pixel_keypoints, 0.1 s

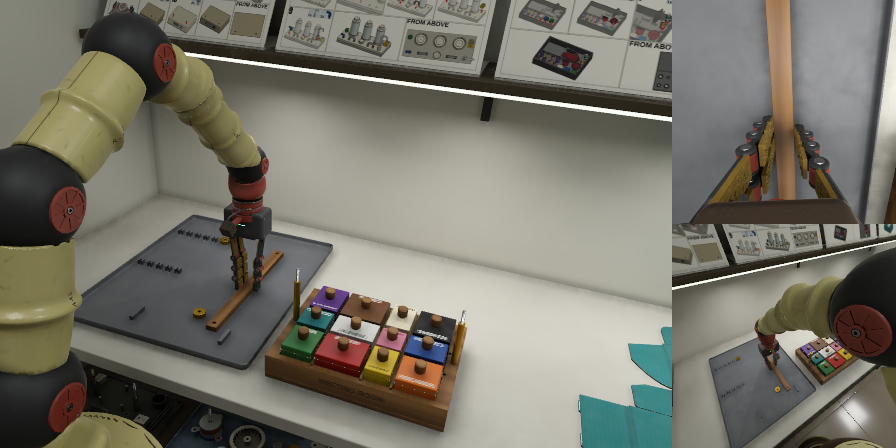R -195 126 1193, -6 89 44, 95 19 -26, 23. Base. Camera 1545, 6 -89 -45

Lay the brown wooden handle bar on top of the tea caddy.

R412508498409578496416580501 B500500500
